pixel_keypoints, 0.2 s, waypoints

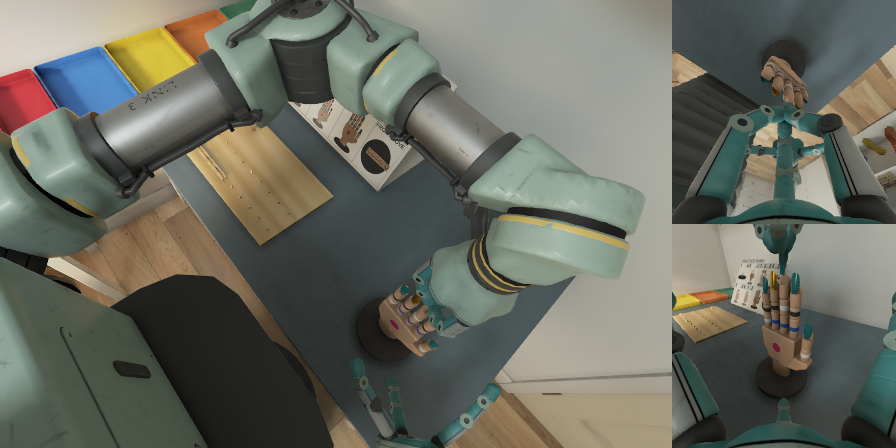R 119 224 496, 16 -87 47, 79 40 46, 142, tips 0 -109 127, 96 55 129, -96 55 129. L 137 109 443, -12 46 88, 94 -24 25, 0, tips 0 7 146, 6 -3 146, -8 -4 146. Base. Camera 690, 11 -46 -88

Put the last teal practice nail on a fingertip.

R571853500537698500608728500t500500500i500500500m500500500 L641574502604613501590618502t500494497i497503498m506505496 B500500500
